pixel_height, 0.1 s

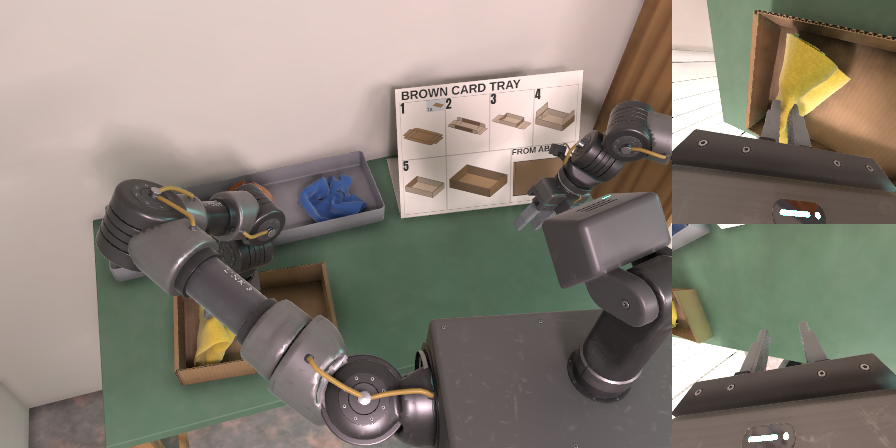R 371 1058 811, -43 90 -3, 85 41 34, 41. L -262 1107 638, -42 91 -7, 89 42 16, 11. Base. Camera 1203, -2 79 61, 100 2 0

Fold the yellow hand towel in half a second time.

R528222146500500500500 L223315077500501504495
